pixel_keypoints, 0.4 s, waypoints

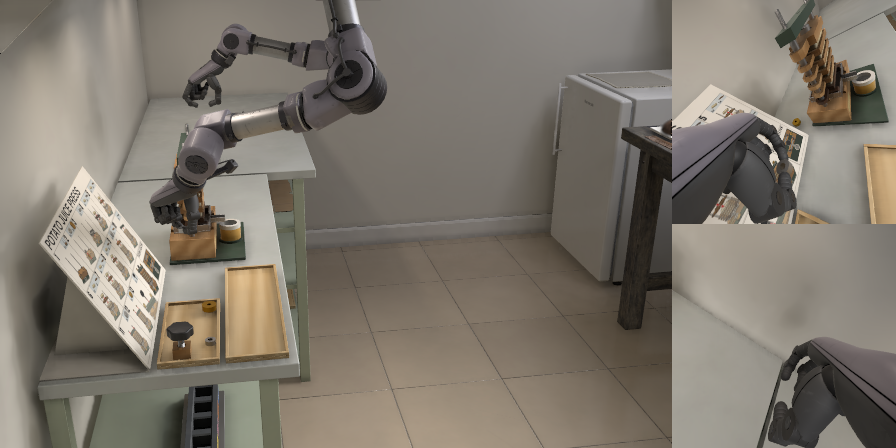R -386 -341 2239, 2 93 37, -100 3 -3, 16, tips 16 25 108, 23 68 110, 5 43 74, -11 40 66, -27 38 59. L -320 20 1595, 2 93 37, 75 23 -61, 6, tips 15 -32 107, 22 -60 110, 5 -45 63, -12 -43 56, -28 -40 51. Base. Camera 757, -2 -93 -37

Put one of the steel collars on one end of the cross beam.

R364263500375325500360325500t500500500i500500500m500501500r500500500l500500500 L340339538347422538343418537t502492497i499508496m500500500r500500500l500500500 B500500500
